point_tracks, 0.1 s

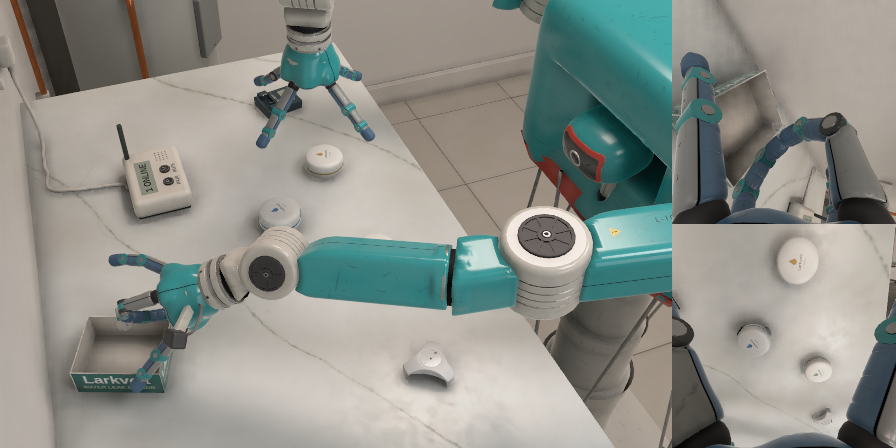R -34 -153 1097, 1 71 70, 77 44 -46, 126, tips 0 -105 99, 104 0 101, 0 104 100, -104 0 100. L -255 115 915, -88 34 33, -41 -20 -89, 0, tips 0 4 110, 83 0 119, 0 -4 110, -75 0 122. Camera 811, 0 -72 -70
0: (308.6, 45.4, 1.013)
1: (274.5, 99.3, 1.131)
2: (350.5, 137.4, 1.064)
3: (0.000, -0.105, 0.099)
4: (0.104, 0.000, 0.101)
5: (0.000, 0.104, 0.100)
6: (-0.104, 0.000, 0.100)
10: (206.4, 287.0, 0.876)
11: (119.1, 316.8, 0.906)
12: (129.9, 318.2, 0.924)
13: (0.000, 0.004, 0.110)
14: (0.083, 0.000, 0.119)
15: (0.000, -0.004, 0.110)
16: (-0.075, 0.000, 0.122)

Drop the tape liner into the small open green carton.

0: (308.5, 45.4, 1.013)
1: (274.5, 99.4, 1.131)
2: (350.5, 137.5, 1.064)
3: (0.000, -0.105, 0.100)
4: (0.105, 0.000, 0.100)
5: (0.000, 0.105, 0.099)
6: (-0.105, 0.000, 0.100)
10: (205.5, 290.3, 0.880)
11: (118.1, 319.5, 0.909)
12: (128.8, 320.9, 0.927)
13: (0.000, -0.003, 0.104)
14: (0.085, 0.000, 0.118)
15: (0.000, 0.010, 0.096)
